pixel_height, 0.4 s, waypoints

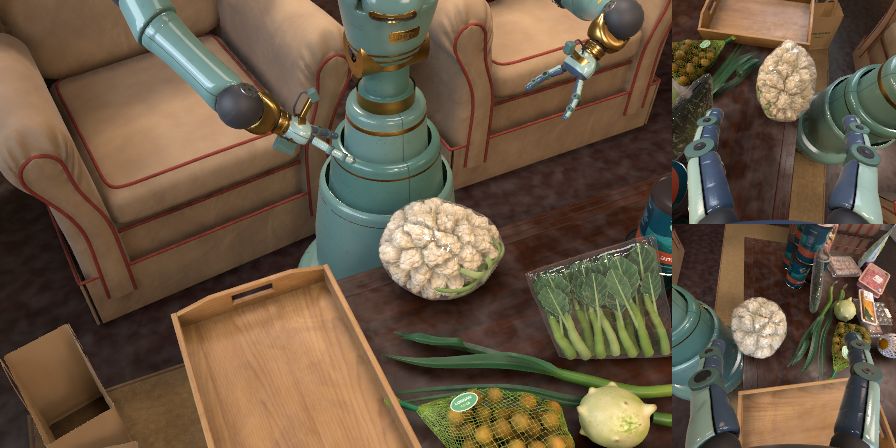R -22 696 864, 83 55 9, 27 -25 -93, 83, tips 0 -50 96, 0 49 97. L 330 727 1010, -66 68 -33, -45 1 90, 83, tips 0 50 96, 0 -49 97. Camera 1080, -3 71 71, 100 4 0

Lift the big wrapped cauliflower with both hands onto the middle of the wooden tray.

R342193286501500501500i500500500 L538144255501500501500
